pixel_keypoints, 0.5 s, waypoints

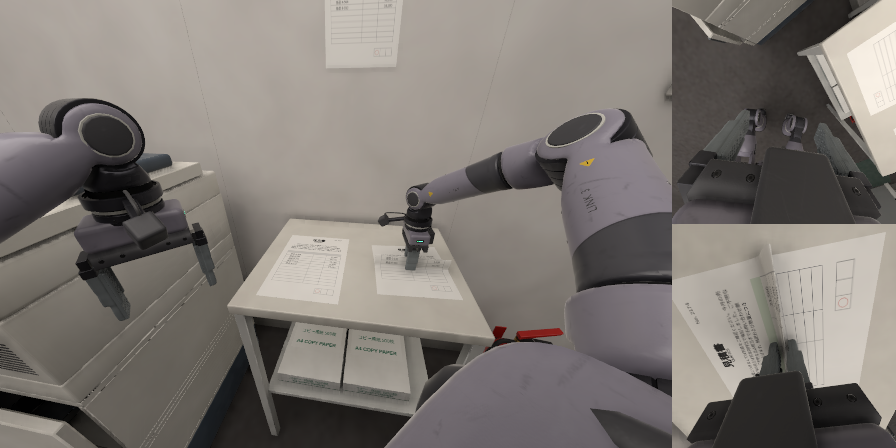R 216 116 654, 1 88 47, -8 47 -88, 13. L -239 94 321, 0 88 47, 80 -28 53, 94. Camera 1157, 0 -88 -47

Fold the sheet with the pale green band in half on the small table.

R580500492572550487573558499 L298484499
